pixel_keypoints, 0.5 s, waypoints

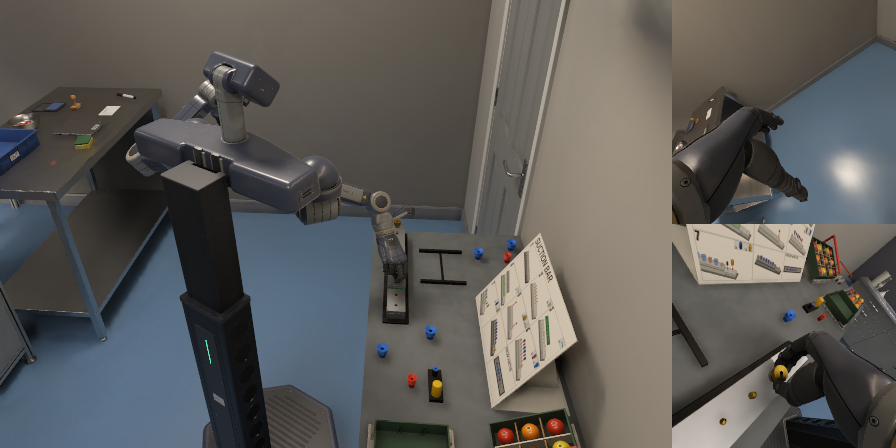R 189 161 1696, 2 82 57, 36 52 -77, 15, tips 14 32 124, 25 62 126, 7 61 125, -10 43 55, -22 42 51. L -382 -317 1971, 2 83 56, -1 56 -83, 96, tips 15 12 123, 21 -106 124, 4 -106 125, -13 -107 122, -28 -104 102. Base. Camera 2023, -2 -83 -56

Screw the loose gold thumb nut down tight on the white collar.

R560528500557571497559577503t511532485i496481493m498483492r500500500l501500500 L391323500392379500398359500 B500500500
